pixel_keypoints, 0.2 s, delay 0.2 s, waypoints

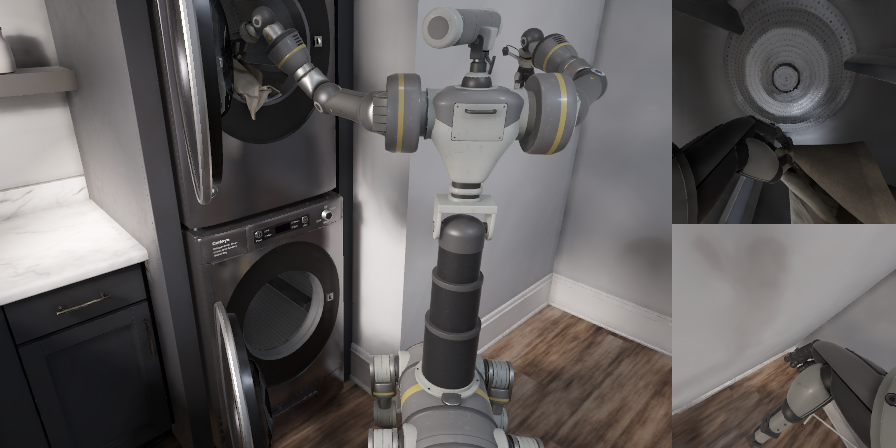R 652 -465 1729, -20 96 19, 39 -10 91, 81, tips 13 -10 103, 18 89 104, 3 90 105, -11 90 102, -24 88 86. L -341 -544 1589, -30 77 56, 77 55 -34, 0, tips 17 -42 101, 25 -53 106, 3 -49 105, -10 -40 100, -23 -46 92. Camera 1616, -1 -92 -40

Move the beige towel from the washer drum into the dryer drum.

R686258500676305500678311500 L395233546397288540393285541t500479487i492520491m501508496r500499501l500499500
